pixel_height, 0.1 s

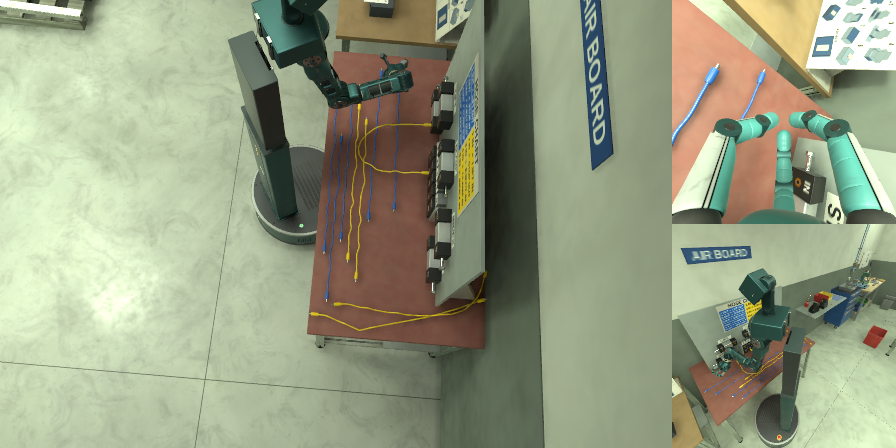R 342 1976 1321, 40 64 65, 91 -38 -18, 15, tips 0 -16 152, 14 8 153, -14 8 153. Base. Camera 2122, 3 95 30, 100 -3 0

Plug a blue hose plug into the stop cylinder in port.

R403065144503484499501t500500500i500500500m500500500
